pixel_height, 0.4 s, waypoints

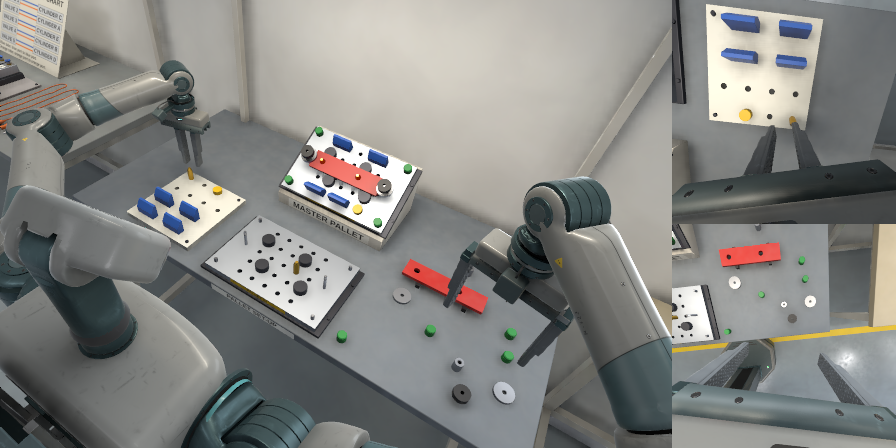R 295 554 343, 0 100 0, 70 0 -72, 128. L -363 771 1003, 0 100 0, -96 0 28, 30. Base. Camera 867, 7 71 71, 100 -9 0

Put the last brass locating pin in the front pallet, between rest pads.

R486326313 L187160083501500501500 B500500500
